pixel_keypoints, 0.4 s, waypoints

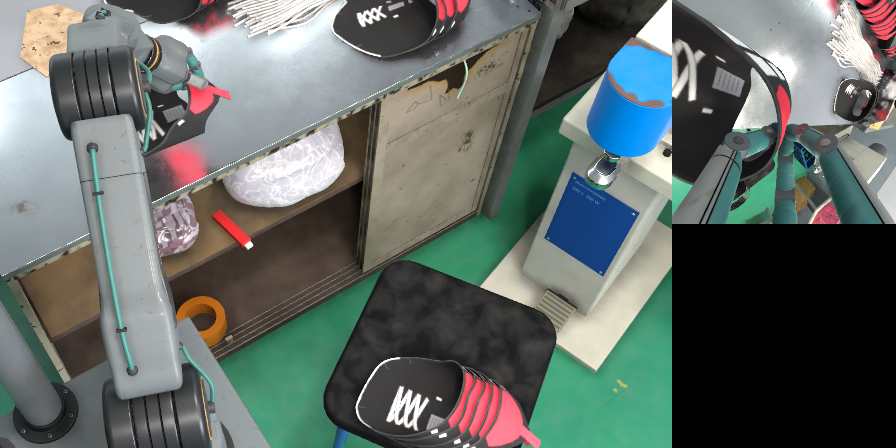R -243 -251 1539, 37 10 92, 82 -49 -28, 0, tips 0 -9 148, 5 5 148, -4 5 147. Camera 2103, 3 -54 -84

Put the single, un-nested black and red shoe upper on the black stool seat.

R355274490377319495409291484t500534475i464478461m534478463
